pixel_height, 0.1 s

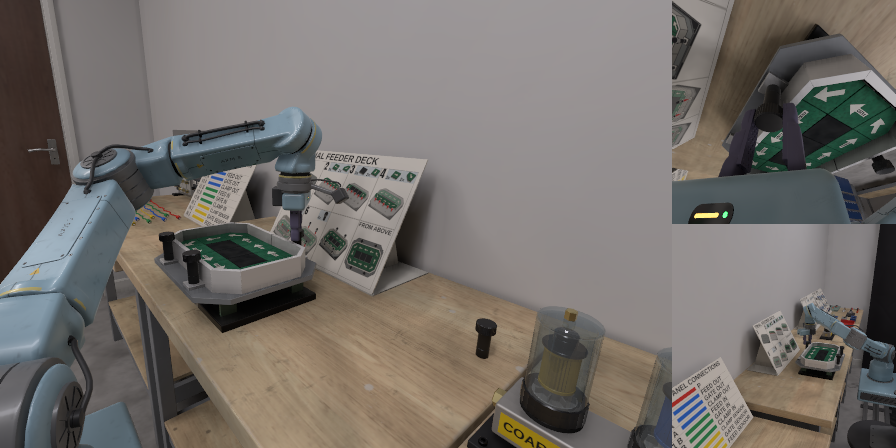R -78 199 669, 0 100 0, -4 0 -100, 26. Base. Camera 315, 1 26 97, 100 -2 0

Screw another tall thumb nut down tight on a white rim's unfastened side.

R295231120500500500511 B500500500
